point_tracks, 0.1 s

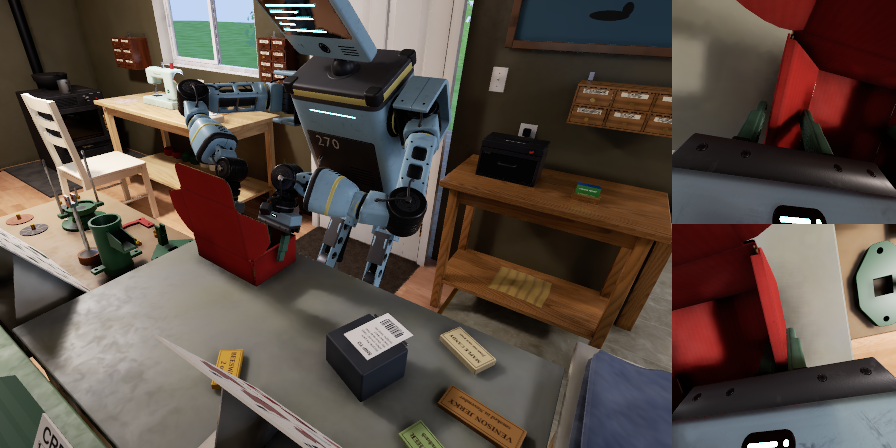R -349 40 1151, -22 95 21, -81 -30 51, 9. L -170 77 1029, -22 95 22, -81 -31 50, 47. Base. Camera 1424, 2 -88 -48
0: (225.8, 197.8, 1.126)
1: (222.4, 237.8, 1.143)
2: (216.2, 234.8, 1.158)
10: (280.4, 209.0, 1.002)
11: (262.9, 247.3, 1.045)
12: (281.0, 255.9, 1.012)
base: (0.000, 0.000, 0.000)

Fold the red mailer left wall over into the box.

0: (225.7, 198.6, 1.127)
1: (221.4, 238.0, 1.148)
2: (217.1, 235.9, 1.158)
10: (280.6, 211.3, 1.004)
11: (263.4, 249.9, 1.046)
12: (281.4, 258.2, 1.013)
